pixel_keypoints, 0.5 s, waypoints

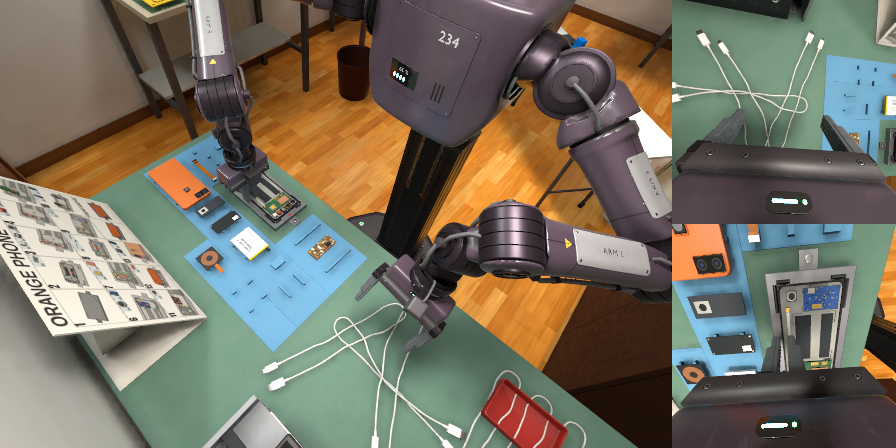R -218 -73 860, -6 55 83, 67 -59 44, 9. L 89 170 607, -43 64 63, -69 -69 23, 110. Base. Camera 719, 6 -55 -83

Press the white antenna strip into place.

R405405502408462499419450503 L588587500 B500500500
